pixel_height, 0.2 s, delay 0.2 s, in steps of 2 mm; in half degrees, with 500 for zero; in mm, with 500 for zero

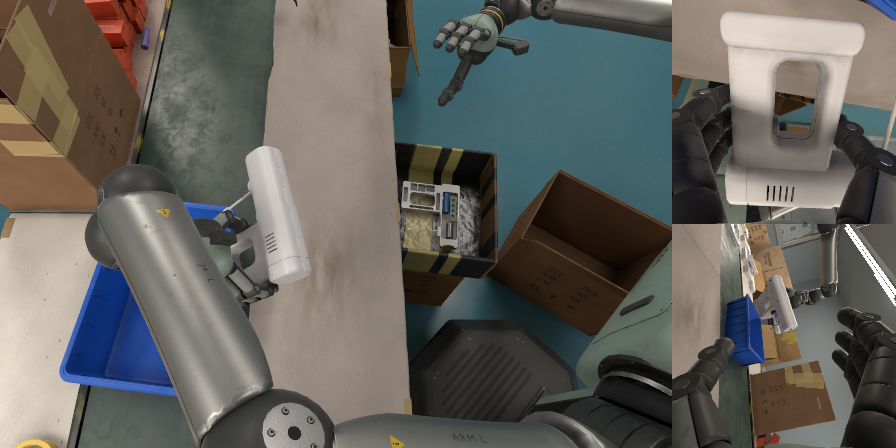R 207 634 590, -58 -6 -82, -9 -99 14, 100, tips 0 -59 145, 23 58 147, 0 58 147, -23 57 147. L -125 679 250, 46 86 19, -25 -8 97, 87, tips 0 54 145, 23 -51 147, 0 -51 147, -23 -51 147. Camera 1686, 1 91 42, 100 -1 0

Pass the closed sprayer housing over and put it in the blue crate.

R448072526500500500501t500500500i500500500m500500500r500500500 L216271499497509521485t500471497i500517499m500517499r500517499
